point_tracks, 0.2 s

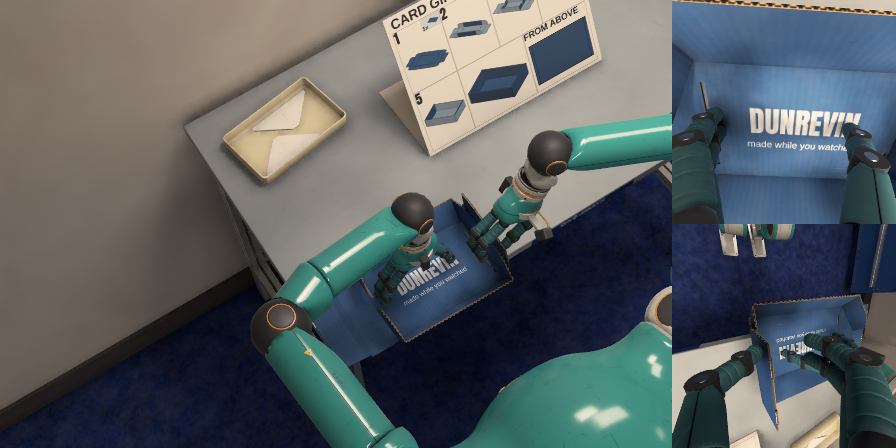R 275 39 1746, -27 64 72, -82 23 -52, 45, tips 0 -32 146, 12 29 146, -12 30 146. L 147 97 1841, 9 48 87, 86 -48 17, 126, tips 0 75 146, 12 -74 146, -12 -74 147. Base. Camera 1676, -10 -49 -87
0: (520.3, 199.9, 1.660)
1: (506.2, 240.8, 1.763)
2: (478.7, 249.8, 1.730)
3: (0.000, -0.032, 0.146)
4: (0.012, 0.029, 0.146)
5: (-0.012, 0.030, 0.146)
10: (413.1, 245.6, 1.736)
11: (448.3, 256.7, 1.853)
12: (380.9, 295.3, 1.828)
13: (0.000, 0.075, 0.146)
14: (0.012, -0.074, 0.146)
15: (-0.012, -0.074, 0.147)
base: (0.000, 0.000, 0.000)

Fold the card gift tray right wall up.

0: (510.0, 204.9, 1.657)
1: (497.0, 245.1, 1.760)
2: (470.0, 254.3, 1.728)
3: (0.000, -0.029, 0.145)
4: (0.012, 0.030, 0.146)
5: (-0.012, 0.029, 0.146)
10: (412.9, 248.3, 1.744)
11: (446.3, 260.5, 1.859)
12: (383.3, 296.6, 1.836)
13: (0.000, 0.069, 0.148)
14: (0.012, -0.068, 0.149)
15: (-0.012, -0.064, 0.149)
